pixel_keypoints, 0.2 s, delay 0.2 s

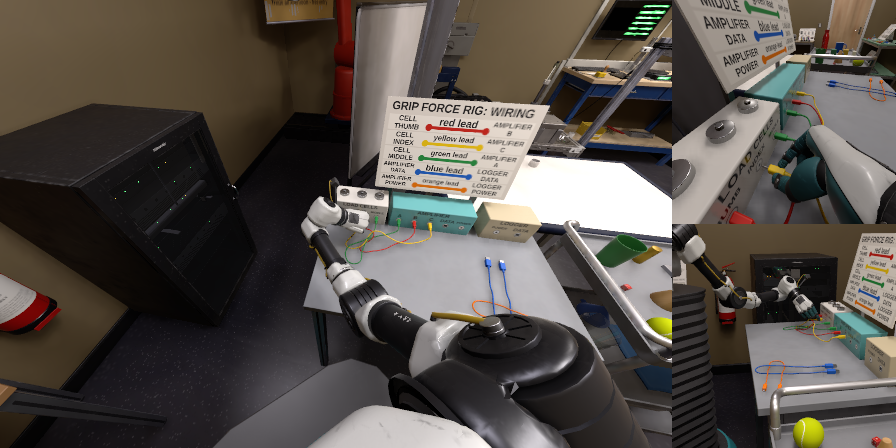R 85 -13 857, 9 15 99, 99 11 -11, 0, tips 17 36 124, 16 58 125, 7 45 63, -10 43 56, -22 42 51. Base. Camera 650, 1 -70 -71

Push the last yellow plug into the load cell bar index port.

R521483506520492505523492506t500510497i501490497m500501499r500500500l500500500 B500500500
